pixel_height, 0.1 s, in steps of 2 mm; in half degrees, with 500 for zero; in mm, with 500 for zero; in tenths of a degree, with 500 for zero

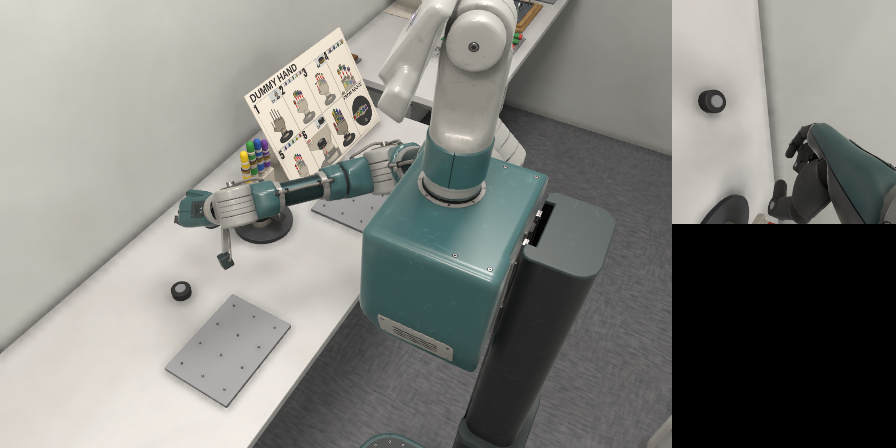R -281 900 889, 4 77 64, -100 0 6, 19, tips 16 23 107, 17 71 107, 6 43 74, -10 40 66, -21 39 59. Base. Camera 1809, 0 71 70, 100 0 0

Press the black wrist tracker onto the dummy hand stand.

R199231448495484500501t500500500i500500500m500500500r500500499l500499500 B500500500
